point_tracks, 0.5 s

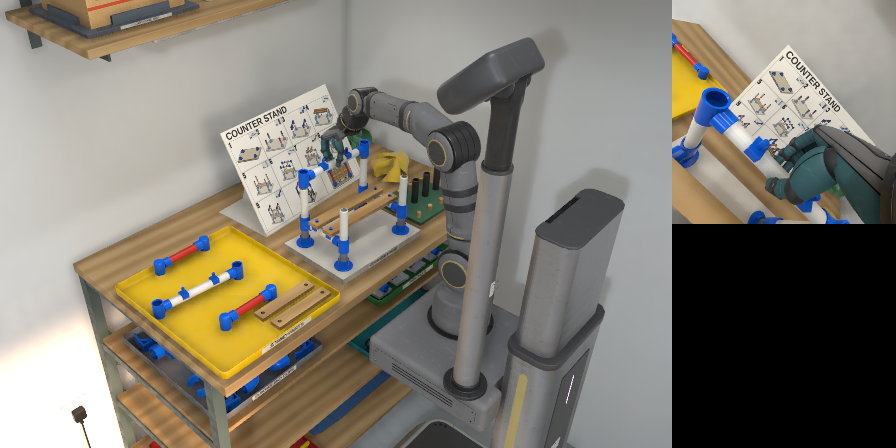R -5 -160 1786, 6 84 54, -69 -36 63, 15, tips 13 25 104, 18 52 105, 3 53 105. Base. Camera 1097, 0 -82 -57
0: (330.1, 117.2, 1.721)
1: (337.6, 162.5, 1.775)
2: (328.2, 158.4, 1.797)
3: (0.013, 0.025, 0.104)
4: (0.018, 0.052, 0.105)
5: (0.003, 0.053, 0.105)
base: (0.000, 0.000, 0.000)

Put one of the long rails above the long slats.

0: (330.0, 121.7, 1.723)
1: (335.2, 165.8, 1.782)
2: (329.7, 163.3, 1.795)
3: (0.016, 0.040, 0.099)
4: (0.017, 0.042, 0.102)
5: (0.003, 0.048, 0.103)
